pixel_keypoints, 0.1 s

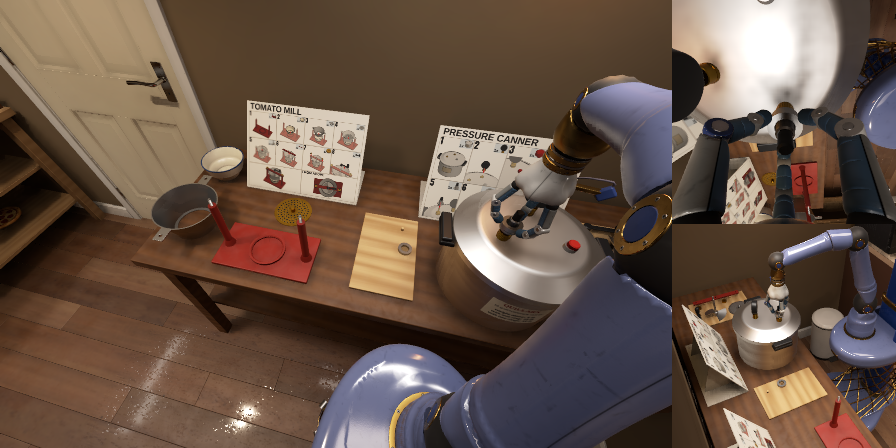R 372 -6 579, -1 63 78, -79 47 -39, 36, tips 0 -25 147, 23 13 147, -24 14 147. Base. Camera 734, 0 -63 -78

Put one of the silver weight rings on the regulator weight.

R710430502681488496670502507t500506498i495497498m508494497 B500500500
